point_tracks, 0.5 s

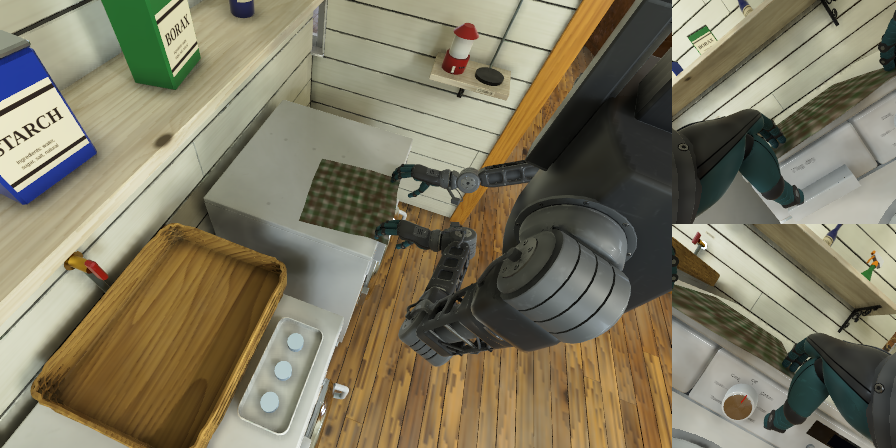R 237 -132 1205, -59 32 75, -74 -59 -33, 74, tips 15 2 124, 21 91 125, 4 91 125, -13 92 121. L 169 44 1066, -58 32 75, 74 59 32, 74, tips 15 -2 124, 21 -91 125, 4 -91 126, -13 -92 122. Base. Camera 860, 9 -59 -80
0: (428.3, 171.5, 1.116)
1: (410.4, 194.2, 1.221)
2: (392.6, 177.5, 1.190)
3: (0.015, 0.002, 0.124)
4: (0.021, 0.091, 0.125)
5: (0.004, 0.091, 0.125)
6: (-0.013, 0.092, 0.121)
10: (417.5, 225.1, 0.976)
11: (398.7, 245.5, 1.081)
12: (378.1, 228.4, 1.051)
13: (0.015, -0.002, 0.124)
14: (0.021, -0.091, 0.125)
15: (0.004, -0.091, 0.126)
16: (-0.013, -0.092, 0.122)
base: (0.000, 0.000, 0.000)

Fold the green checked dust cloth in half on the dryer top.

0: (428.2, 172.0, 1.117)
1: (410.5, 194.7, 1.222)
2: (393.0, 178.6, 1.193)
3: (0.015, 0.001, 0.124)
4: (0.020, 0.089, 0.125)
5: (0.004, 0.089, 0.126)
10: (419.7, 227.0, 0.975)
11: (400.8, 247.2, 1.081)
12: (380.3, 230.3, 1.051)
13: (0.015, -0.002, 0.125)
15: (0.004, -0.091, 0.125)
16: (-0.013, -0.091, 0.122)
